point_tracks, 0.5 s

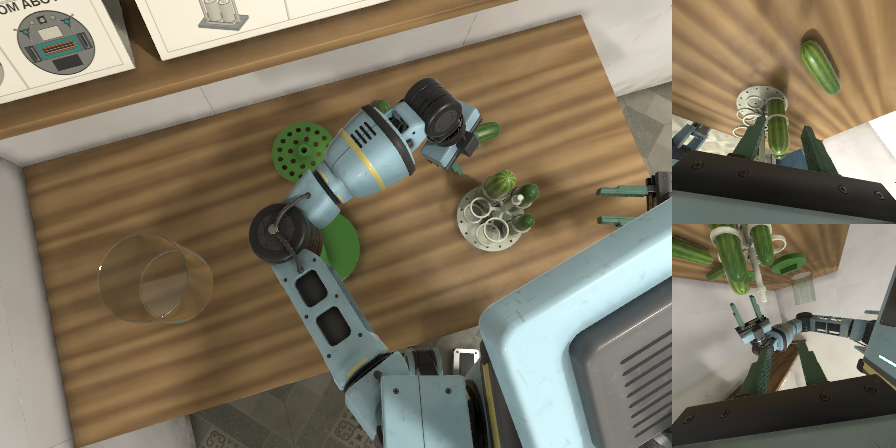R 454 -30 872, -99 -4 14, -6 98 -19, 38. L 247 -130 992, 46 25 85, 55 -84 -5, 50. Base. Camera 1118, 0 -19 -98
0: (682.5, 207.3, 0.855)
1: (604.5, 188.4, 0.877)
2: (605.7, 221.7, 0.866)
10: (446.7, 129.3, 0.890)
11: (474.5, 139.4, 0.991)
12: (454.0, 170.2, 0.994)
base: (0.000, 0.000, 0.000)

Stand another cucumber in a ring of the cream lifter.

0: (682.6, 207.3, 0.854)
1: (604.6, 188.3, 0.877)
2: (605.7, 221.7, 0.866)
10: (437.5, 143.3, 0.905)
11: (447.7, 134.1, 1.017)
12: (418.5, 156.0, 1.029)
